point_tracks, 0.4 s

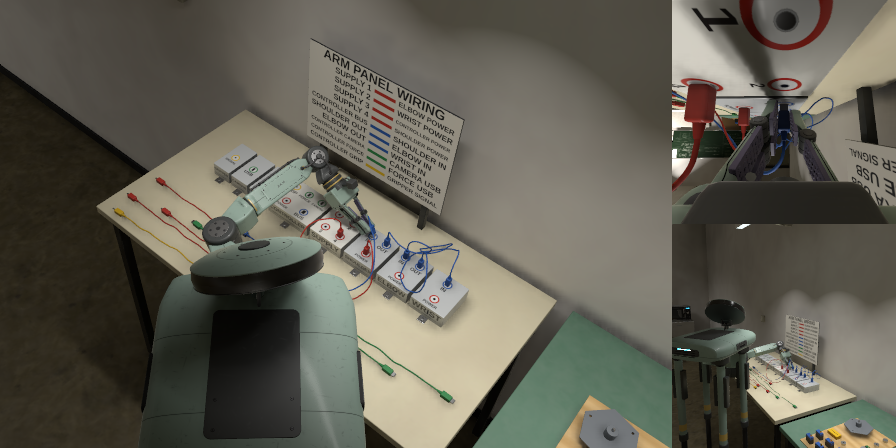R 90 5 2033, 61 79 9, 64 -56 53, 15. Base. Camera 1586, 6 -67 -74
0: (340.6, 192.3, 2.022)
1: (361.8, 227.9, 2.023)
2: (369.2, 221.2, 2.042)
base: (0.000, 0.000, 0.000)

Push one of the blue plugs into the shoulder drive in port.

0: (342.6, 193.3, 2.019)
1: (362.4, 230.2, 2.019)
2: (371.8, 221.7, 2.043)
